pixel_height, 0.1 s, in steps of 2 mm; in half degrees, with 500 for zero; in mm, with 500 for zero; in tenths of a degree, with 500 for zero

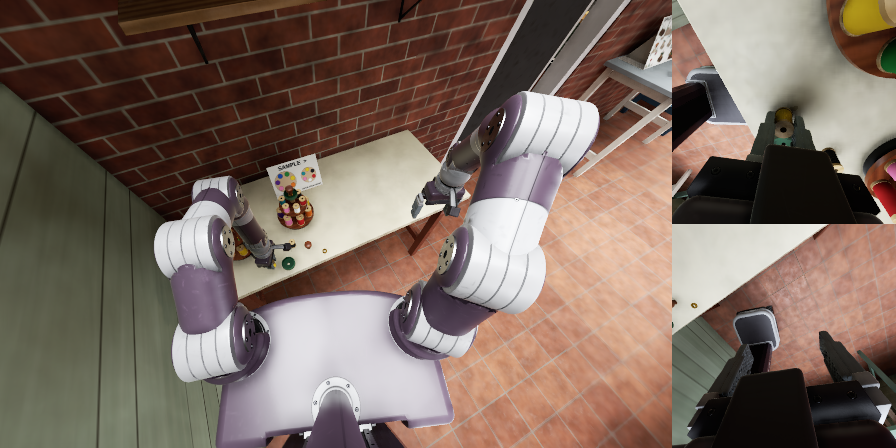R 295 613 406, 0 100 0, 100 0 10, 94. L -264 908 350, 0 100 1, 5 -1 100, 25. Base. Camera 1745, 0 86 51, 100 0 0

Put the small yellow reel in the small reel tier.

R430211566500500500500 L269260430500500500490 B500500500
